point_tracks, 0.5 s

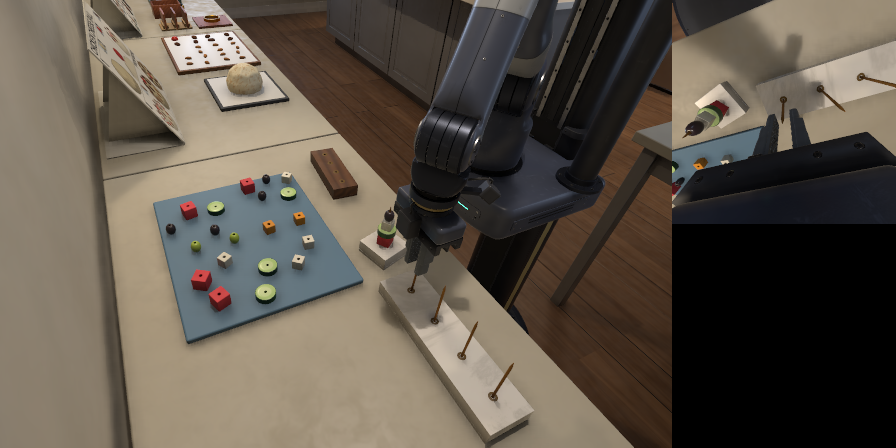R 132 61 673, -5 75 66, 43 61 -66, 19. Base. Camera 590, 5 -75 -66
0: (430.3, 203.4, 0.594)
1: (409.2, 252.6, 0.686)
2: (422.5, 268.8, 0.660)
base: (0.000, 0.000, 0.000)

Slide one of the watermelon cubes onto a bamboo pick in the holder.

0: (436.7, 181.7, 0.567)
1: (413.8, 236.0, 0.659)
2: (427.9, 252.2, 0.634)
